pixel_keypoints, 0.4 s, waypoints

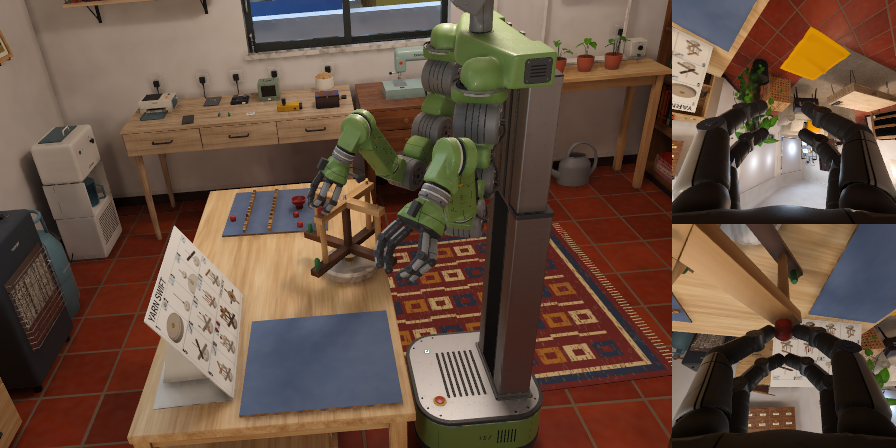R -53 -51 1623, -45 84 31, 26 46 -85, 17, tips 18 -16 146, 18 17 146, -18 7 143, -18 -7 143. L 118 90 1130, -47 88 -7, 69 32 -65, 37, tips 18 26 146, 18 -26 147, -18 -26 146, -18 26 146. Base. Camera 1032, -7 -87 -50

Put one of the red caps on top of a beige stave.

R499418501480470497481475504t500502499i500497499m500499500r500501500 L586486500569575500548559500t500499500i500500500m500500500r500500500 B500500500
